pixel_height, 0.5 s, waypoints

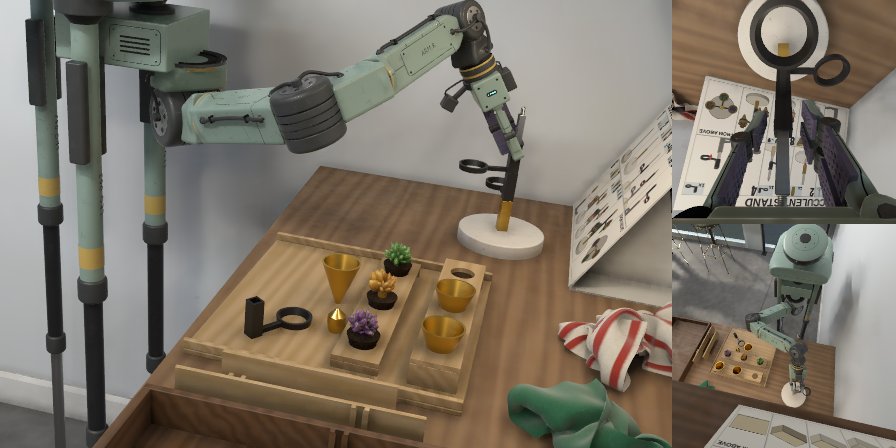R 359 430 1454, 53 85 2, -4 0 100, 38. Base. Camera 619, 3 39 92, 100 -9 0

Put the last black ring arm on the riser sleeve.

R485131211 B500500500
